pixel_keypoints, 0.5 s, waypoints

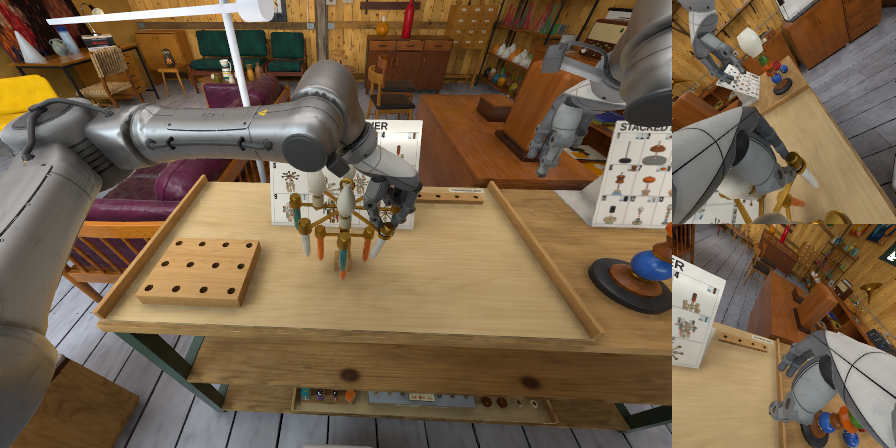R 361 -113 450, 0 74 67, 46 -60 66, 46, tips 13 19 134, 25 82 135, 7 82 135, -11 44 71. L 95 -4 465, 0 74 68, -99 8 -9, 5, tips 16 -35 133, 17 -63 134, 7 -48 67, -11 -47 60. Base. Camera 1333, 0 -74 -68

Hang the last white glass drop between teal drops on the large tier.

R748291499t500499500i500500500r500500499 L559413491543501495554500491t500501500i500500500m500500500r500500500 B500500500
